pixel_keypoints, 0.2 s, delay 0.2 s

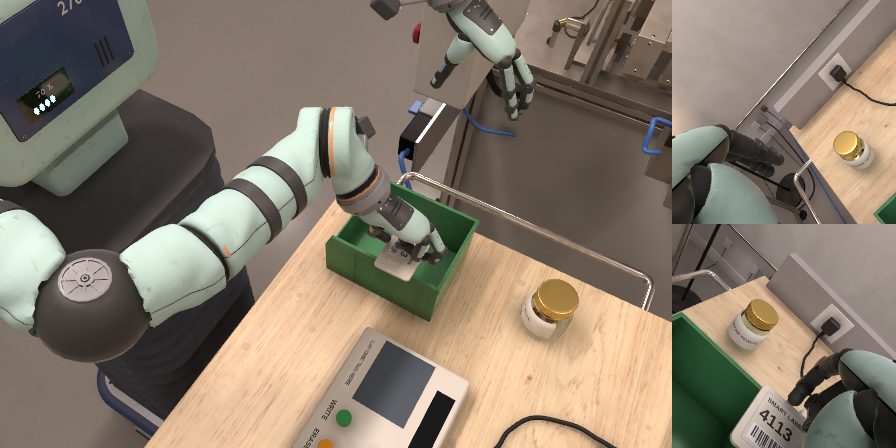R 90 35 745, 5 52 85, 86 42 -31, 28, tips 13 12 92, 13 67 92, 5 38 54. L 164 -151 672, 1 58 82, -85 -42 31, 81, tips 13 10 103, 18 -89 104, 3 -89 105. Camera 771, -1 -58 -82

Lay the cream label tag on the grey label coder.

R571569437553624443577643449t500511497i502487496 L660172500599286500678331500
